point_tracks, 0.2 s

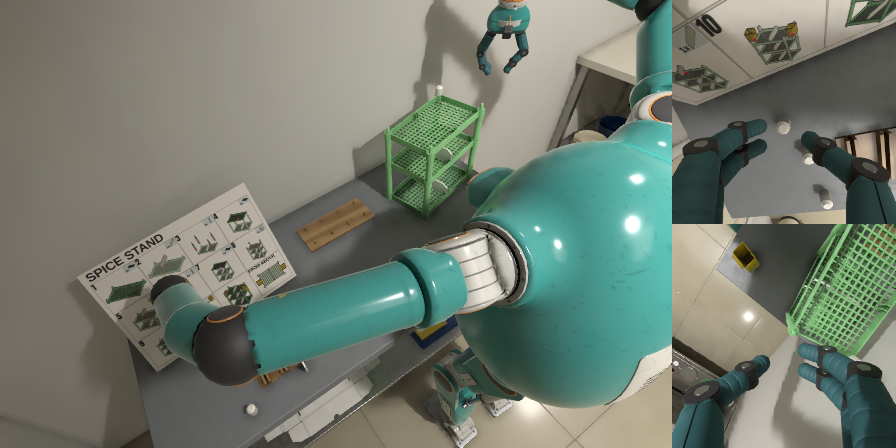R 409 -397 941, 11 64 76, -96 -13 26, 28, tips 0 -23 145, 12 22 146, -12 22 147. L -302 287 872, 2 66 75, 97 -19 14, 35, tips 0 26 145, 12 -25 147, -12 -25 147. Base. Camera 883, -12 -64 -76
0: (508.1, 15.4, 0.849)
1: (507.0, 66.2, 0.934)
2: (486.7, 65.7, 0.947)
3: (0.000, -0.023, 0.145)
4: (0.012, 0.022, 0.146)
5: (-0.012, 0.022, 0.147)
10: (189.9, 321.7, 0.782)
11: (217.7, 342.9, 0.875)
12: (193.9, 348.3, 0.868)
13: (0.000, 0.026, 0.145)
14: (0.012, -0.025, 0.147)
15: (-0.012, -0.025, 0.147)
base: (0.000, 0.000, 0.000)

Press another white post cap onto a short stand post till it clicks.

0: (508.1, 15.5, 0.850)
1: (507.0, 66.2, 0.935)
2: (486.7, 65.8, 0.947)
4: (0.012, 0.021, 0.146)
10: (192.1, 328.3, 0.792)
11: (219.6, 348.6, 0.886)
12: (195.6, 353.9, 0.878)
13: (0.000, 0.027, 0.145)
14: (0.012, -0.026, 0.147)
15: (-0.012, -0.026, 0.147)
